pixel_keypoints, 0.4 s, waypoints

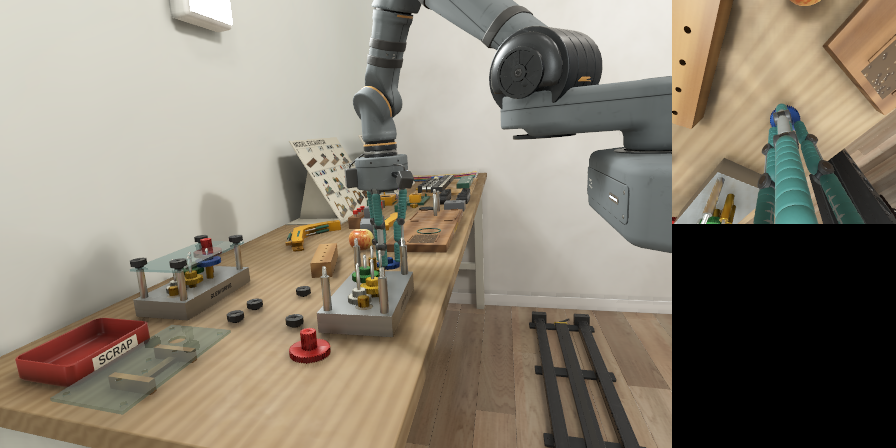R 103 64 888, 8 98 19, 44 -21 88, 29. Base. Camera 1062, -8 -98 -19

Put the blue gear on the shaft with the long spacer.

R546458500548548514552544486 B500499500
